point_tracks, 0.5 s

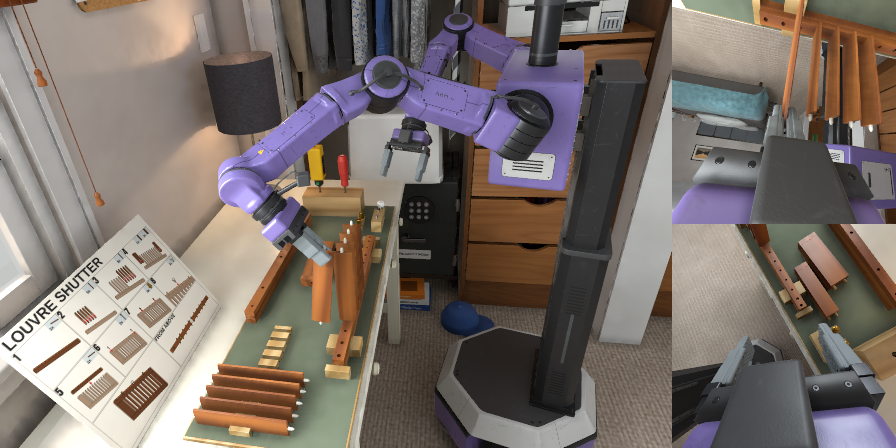R 181 -139 1286, -26 96 -7, -85 -20 49, 94. L -25 61 890, 72 66 22, 20 -50 84, 7. Base. Camera 746, -9 -86 -50
0: (410.8, 132.3, 1.295)
1: (419.2, 176.1, 1.259)
2: (381.6, 170.3, 1.314)
10: (275.7, 213.3, 0.864)
11: (323.8, 250.8, 0.901)
12: (320.6, 258.7, 0.879)
base: (0.000, 0.000, 0.000)

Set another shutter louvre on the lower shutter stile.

0: (410.8, 132.3, 1.295)
1: (419.2, 176.2, 1.258)
2: (381.5, 170.3, 1.314)
10: (285.7, 223.8, 0.880)
11: (337.1, 256.5, 0.907)
12: (335.0, 262.5, 0.890)
base: (0.000, 0.000, 0.001)
